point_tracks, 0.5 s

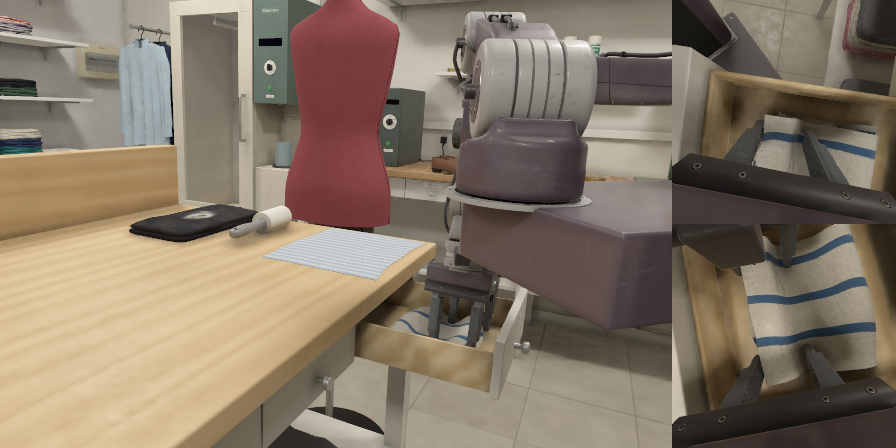R 263 192 999, -17 98 -5, -89 -13 44, 55. L 200 219 879, -13 99 6, -85 -14 51, 55. Camera 1154, 4 -97 -22
0: (477.7, 260.2, 1.004)
1: (487.5, 324.3, 0.982)
2: (449.6, 316.2, 1.015)
10: (459.7, 280.8, 0.872)
11: (429.4, 343.1, 0.898)
12: (471.0, 354.6, 0.860)

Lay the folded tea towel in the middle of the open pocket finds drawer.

0: (482.4, 261.4, 1.000)
1: (497.8, 327.0, 0.973)
2: (449.3, 316.6, 1.015)
10: (464.0, 282.2, 0.868)
11: (428.7, 343.6, 0.898)
12: (481.4, 357.8, 0.850)
